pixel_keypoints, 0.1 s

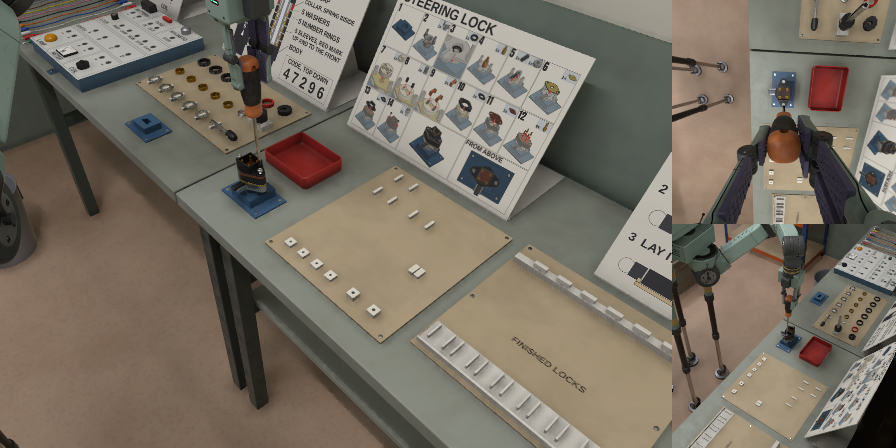R -135 -234 873, 0 73 68, 71 -48 51, 31. Base. Camera 682, 0 -73 -68

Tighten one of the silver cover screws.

R402156500405282498418264500 B500500500
